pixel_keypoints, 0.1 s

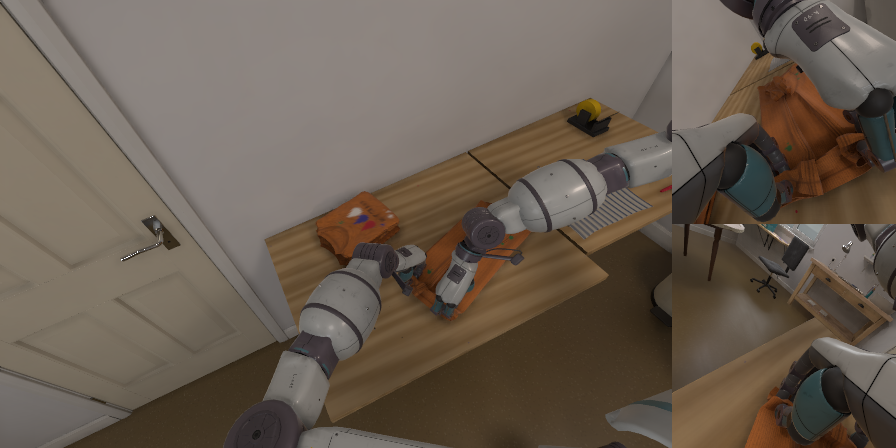R 319 227 940, 16 62 77, -73 60 -33, 1, tips 23 52 149, 29 73 153, 6 73 152. L 221 162 1013, 16 62 76, -69 62 -36, 2, tips 23 -52 149, 29 -73 153, 6 -74 152. Base. Camera 1734, -16 -62 -77

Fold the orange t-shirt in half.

R618590503616618501612623504t501513496i500487496m501495499 L574545502572581503575577500t501484494i500515495m501506499 B500500500
